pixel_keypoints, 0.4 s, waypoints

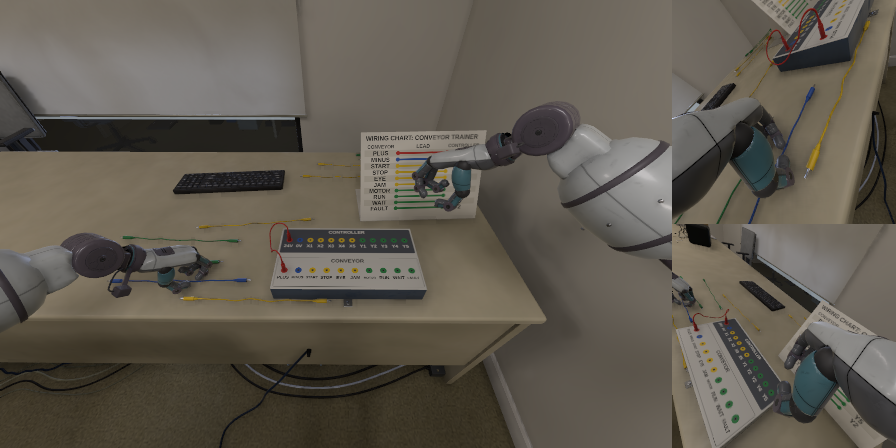R 234 -55 611, -21 78 59, -56 -59 59, 12, tips 24 35 133, 26 81 135, 8 54 93. L -413 167 718, -1 71 71, -65 54 -54, 4, tips 24 -39 133, 27 -72 135, 8 -54 93. Base. Head 0 45. Camera 627, 0 -71 -71

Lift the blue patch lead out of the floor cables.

R616398500599472496587460504t500500500i500500500m500500500 L340546500355587503361581497t500494500i500508500m500500500 B500500500
